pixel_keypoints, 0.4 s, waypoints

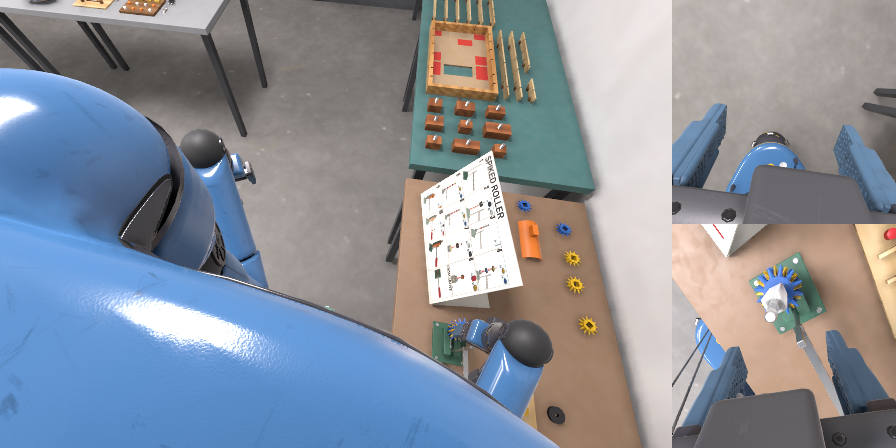R 329 276 701, 6 35 94, 88 42 -21, 70. L -268 -106 760, -11 13 99, 95 -28 14, 94. Base. Camera 1748, 0 -45 -89

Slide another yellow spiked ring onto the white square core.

R659673500 L383415500 B503515464
